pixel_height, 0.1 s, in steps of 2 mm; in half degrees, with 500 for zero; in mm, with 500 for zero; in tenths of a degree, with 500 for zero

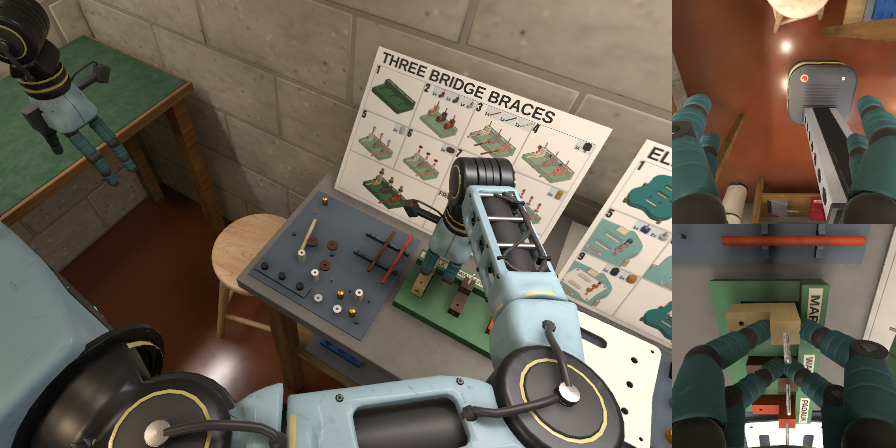R 199 631 369, 0 100 0, 52 0 86, 15, tips 19 -15 130, 19 17 131, -19 4 130, -19 -6 130. L -392 506 500, 0 100 0, 86 0 -52, 112, tips 19 66 131, 19 -66 131, -19 -66 131, -19 66 131. Base. Camera 1553, 2 81 59, 100 -2 0

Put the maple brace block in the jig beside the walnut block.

R441266460500501500485t500522489i500463477m500468475r500531477 L091155524500500500500 B500500500
